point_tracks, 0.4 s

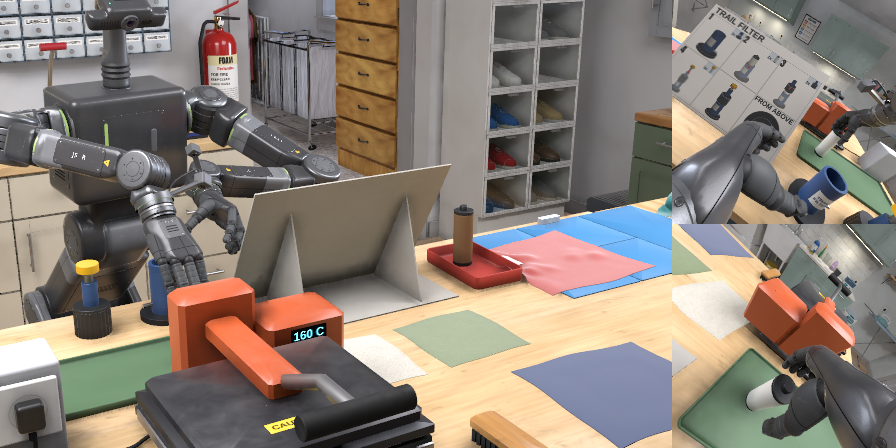R -248 122 1513, 0 95 31, 59 25 -77, 79, tips 15 0 125, 21 94 126, 4 95 125, -12 94 121, -28 95 107. L -260 27 1806, -32 64 -70, -93 -9 34, 89, tips 15 5 124, 21 -98 126, 4 -99 126, -13 -99 121, -27 -95 107. Base. Camera 1539, 0 -95 -31
0: (181.8, 227.8, 1.476)
1: (172.5, 287.1, 1.551)
2: (199.9, 305.7, 1.475)
3: (0.015, 0.000, 0.125)
4: (0.021, 0.094, 0.126)
5: (0.004, 0.095, 0.125)
6: (-0.012, 0.094, 0.121)
7: (-0.028, 0.095, 0.107)
10: (228.7, 199.0, 1.890)
11: (180.4, 233.7, 1.824)
12: (228.8, 239.1, 1.787)
13: (0.015, 0.005, 0.124)
14: (0.021, -0.098, 0.126)
15: (0.004, -0.099, 0.126)
16: (-0.013, -0.099, 0.121)
17: (-0.027, -0.095, 0.107)
base: (0.000, 0.000, 0.000)

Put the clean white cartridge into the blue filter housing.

0: (181.4, 228.1, 1.476)
1: (172.1, 287.4, 1.551)
2: (199.5, 306.0, 1.475)
7: (-0.028, 0.096, 0.107)
10: (198.6, 230.0, 1.839)
11: (147.0, 262.0, 1.764)
12: (197.1, 268.1, 1.729)
16: (-0.013, -0.100, 0.121)
17: (-0.027, -0.099, 0.106)
